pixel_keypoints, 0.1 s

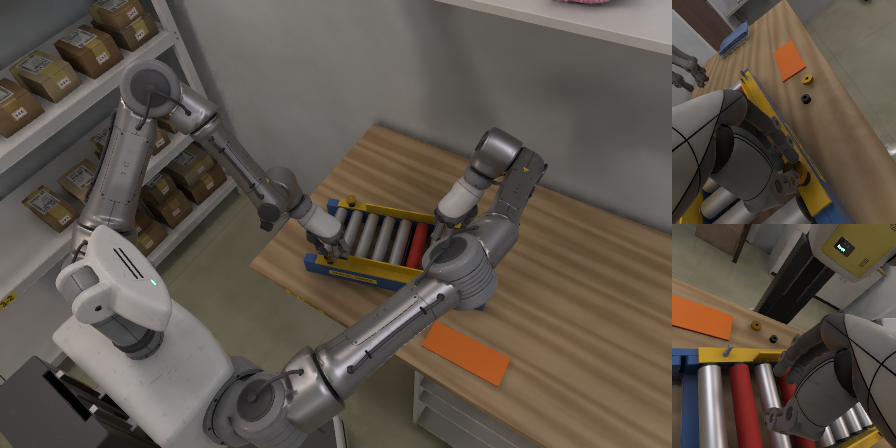R 283 27 1113, 12 59 80, -83 51 -25, 36, tips 14 24 134, 25 77 135, 7 76 135, -11 43 71. L -16 75 1189, 13 58 80, -89 -28 35, 8, tips 16 -37 132, 26 -60 134, 5 -62 134, -11 -47 60. Base. Camera 1103, -12 -58 -80

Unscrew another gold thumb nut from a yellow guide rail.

R622469500628506501607525499t500499500i500500500m500499500r500500499 L485507507488546505496547510t501479492i497512495m500511494r500501500 B500500500
